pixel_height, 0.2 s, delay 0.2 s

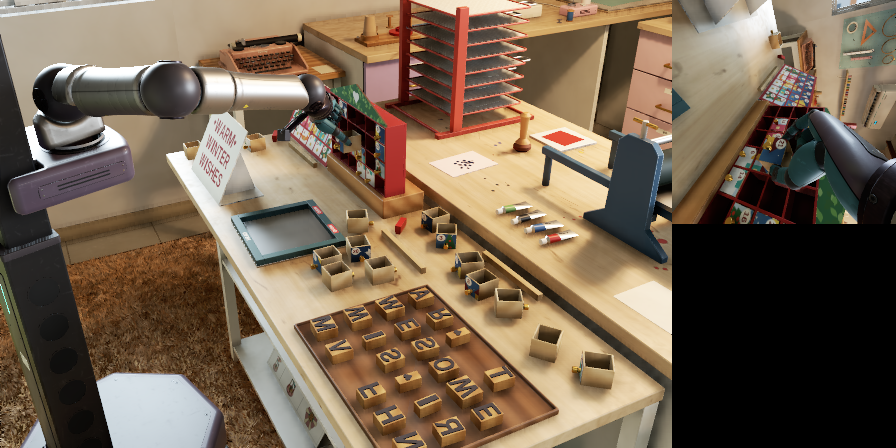R -5 619 1540, 61 75 27, -41 0 91, 25, tips 15 19 124, 15 73 125, 7 45 62, -10 42 56, -22 42 51. Base. Camera 788, -1 49 87, 100 3 0

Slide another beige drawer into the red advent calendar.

R342135174502502500485t501511498i500489498m500500500r500500500l500500500 B500500500
